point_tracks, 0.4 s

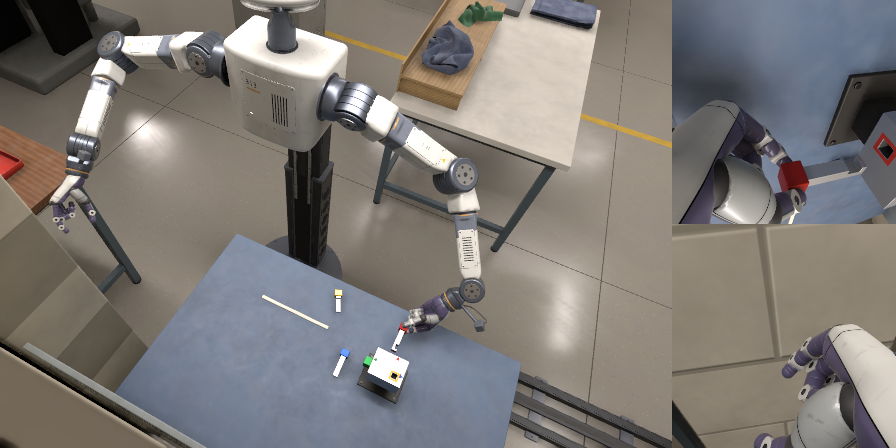R -740 -1 1209, 31 91 29, -76 42 -50, 37, tips 14 11 124, 15 82 125, 6 43 74, -10 40 66, -21 39 60. L 202 302 1224, -95 22 -21, 3 -62 -79, 9, tips 15 -29 124, 16 -61 126, 7 -45 63, -10 -43 56, -20 -38 53. Base. Camera 1224, 6 -58 -81
0: (56.6, 183.7, 1.174)
1: (88.0, 218.6, 1.223)
2: (66.9, 226.9, 1.194)
3: (0.014, 0.011, 0.124)
4: (0.015, 0.082, 0.125)
5: (0.006, 0.043, 0.074)
6: (-0.010, 0.040, 0.066)
7: (-0.021, 0.039, 0.060)
10: (441.4, 315.8, 1.249)
11: (405.1, 324.7, 1.213)
12: (403.5, 328.8, 1.235)
13: (0.015, -0.029, 0.124)
14: (0.016, -0.061, 0.126)
15: (0.007, -0.045, 0.063)
16: (-0.010, -0.043, 0.056)
17: (-0.020, -0.038, 0.053)
base: (0.000, 0.000, 0.000)

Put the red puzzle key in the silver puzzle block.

0: (56.6, 183.8, 1.174)
1: (87.9, 218.7, 1.223)
2: (66.8, 227.0, 1.195)
3: (0.015, 0.011, 0.124)
4: (0.015, 0.083, 0.125)
5: (0.006, 0.044, 0.074)
10: (445.6, 318.5, 1.245)
11: (409.8, 329.4, 1.208)
12: (408.4, 331.9, 1.224)
13: (0.020, -0.068, 0.106)
14: (0.024, -0.022, 0.104)
15: (0.007, -0.045, 0.062)
17: (-0.020, -0.038, 0.054)
